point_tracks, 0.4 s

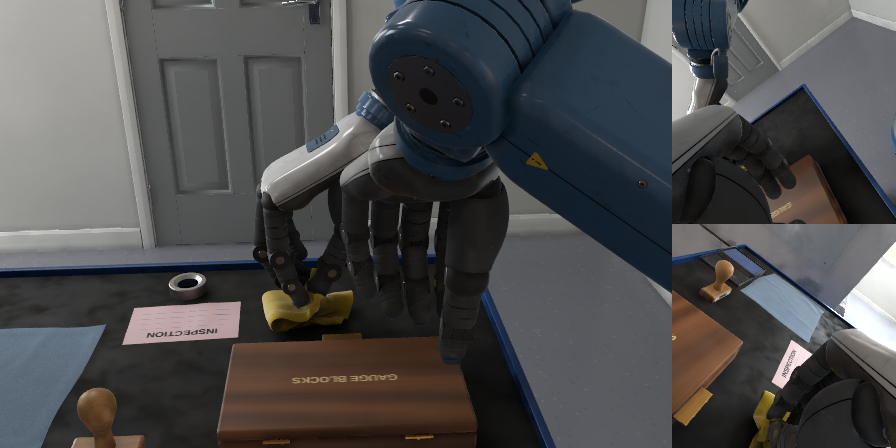R -27 70 804, -1 93 37, -99 3 -10, 0, tips 22 62 174, 31 80 178, 5 76 176, -17 74 172, -39 76 155. L 89 77 583, 3 91 42, 6 42 -91, 36, tips 21 -38 176, 30 -95 178, 6 -95 178, -18 -96 173, -39 -99 155. Camera 453, -2 -90 -43
0: (310.0, 183.5, 0.759)
1: (319.7, 284.7, 0.805)
2: (301.9, 285.4, 0.803)
3: (0.022, 0.062, 0.174)
4: (0.031, 0.080, 0.178)
5: (0.005, 0.076, 0.176)
6: (-0.017, 0.074, 0.172)
7: (-0.039, 0.076, 0.155)
10: (449.9, 180.8, 0.533)
11: (451.2, 337.3, 0.558)
12: (437.4, 300.5, 0.608)
13: (0.021, -0.038, 0.176)
14: (0.030, -0.095, 0.178)
15: (0.006, -0.095, 0.178)
16: (-0.018, -0.096, 0.173)
17: (-0.039, -0.099, 0.155)

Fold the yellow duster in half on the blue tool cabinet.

0: (299.5, 179.8, 0.755)
1: (310.5, 281.4, 0.801)
2: (292.6, 282.3, 0.799)
3: (0.023, 0.077, 0.168)
4: (0.029, 0.066, 0.173)
5: (0.006, 0.073, 0.175)
10: (450.2, 180.3, 0.533)
11: (451.5, 337.0, 0.558)
12: (437.6, 300.0, 0.609)
13: (0.021, -0.037, 0.176)
